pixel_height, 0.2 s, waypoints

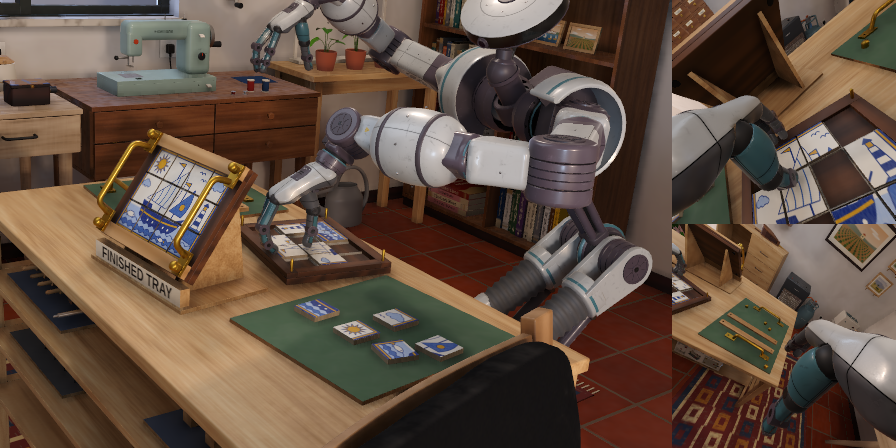R -103 399 2404, 0 100 0, -84 0 -55, 119, tips 21 -14 152, 30 130 154, 6 130 155. L -46 646 1760, 1 100 1, 90 -2 44, 59, tips 22 -18 153, 30 -98 155, 6 -98 154. Base. Camera 693, 2 32 95, 100 -8 0

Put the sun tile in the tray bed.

Rt500500500i500500500m500500500 L288239048500500500509t500504500i500496500m500496500 B500500500
